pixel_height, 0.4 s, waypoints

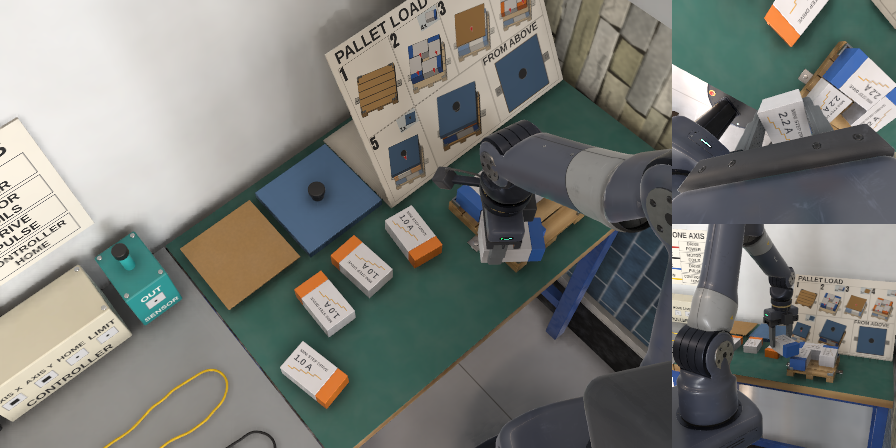R 164 1000 526, -1 100 0, 1 0 100, 54. Camera 1108, -6 87 49, 100 7 0

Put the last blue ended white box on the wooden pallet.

R532206119501449499490
